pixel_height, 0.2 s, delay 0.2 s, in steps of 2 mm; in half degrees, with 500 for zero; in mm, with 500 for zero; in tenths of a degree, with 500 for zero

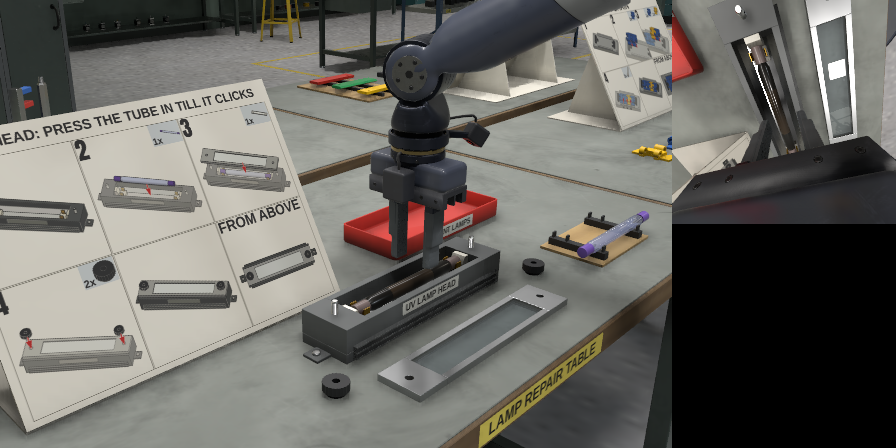R 95 384 867, 1 100 -1, 71 -1 -70, 38. Base. Camera 1316, 0 37 93, 100 0 0

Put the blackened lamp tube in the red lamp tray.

R408262457500500501487 B500500500
